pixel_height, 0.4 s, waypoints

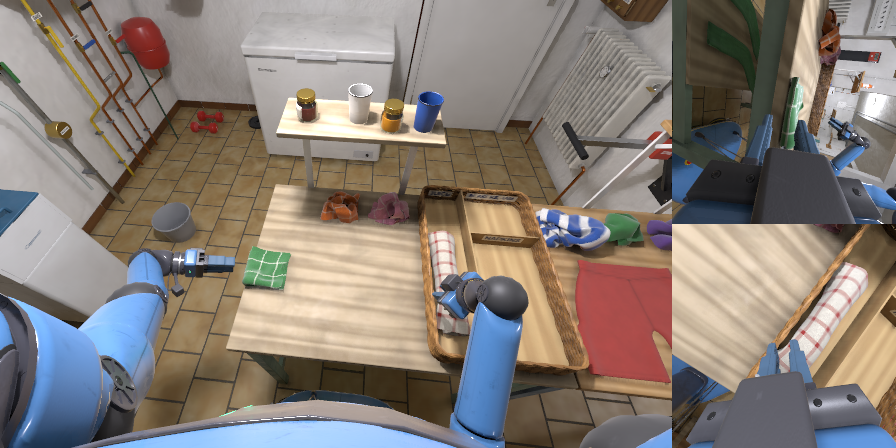R 263 684 283, -10 91 41, 73 -21 65, 18. L -324 797 421, 91 37 17, 38 -93 -4, 34. Base. Head 6 54. Camera 818, 0 81 58, 100 0 0

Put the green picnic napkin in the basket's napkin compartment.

R442292134 L245265014500500499500 B500500500
